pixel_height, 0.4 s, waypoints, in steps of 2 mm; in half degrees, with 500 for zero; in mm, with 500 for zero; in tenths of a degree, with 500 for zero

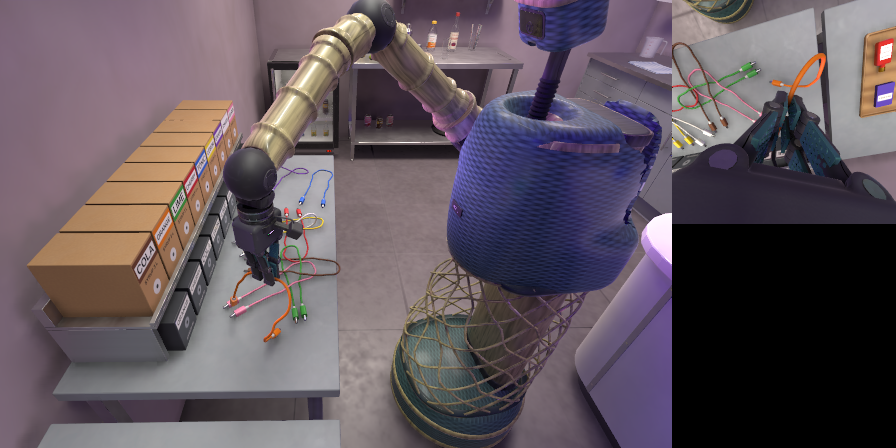R -141 531 524, 0 100 0, -49 0 -87, 5. Base. Camera 1637, 0 61 79, 100 -1 0

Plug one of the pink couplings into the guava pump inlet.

R303308487500478500496 B500500500
